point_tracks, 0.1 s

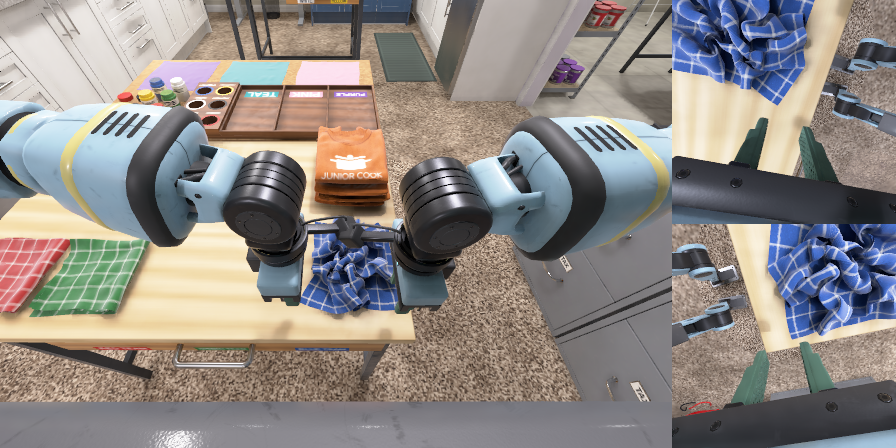R 101 108 426, 0 60 80, -1 -80 60, 38. L -68 99 436, 0 60 80, 0 80 -60, 38. Base. Head 0 53. Camera 1269, 0 -61 -80
0: (418.0, 252.4, 0.330)
1: (402.2, 310.0, 0.409)
2: (396.7, 275.0, 0.444)
10: (280.8, 244.6, 0.341)
11: (290.9, 302.2, 0.419)
12: (294.2, 268.4, 0.454)
base: (0.000, 0.000, 0.000)
head: (0.000, 0.921)

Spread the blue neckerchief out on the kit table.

0: (417.2, 252.4, 0.330)
1: (401.7, 310.0, 0.409)
2: (396.2, 275.0, 0.444)
10: (280.2, 244.6, 0.341)
11: (290.5, 302.2, 0.419)
12: (293.8, 268.4, 0.454)
base: (0.000, -0.001, 0.000)
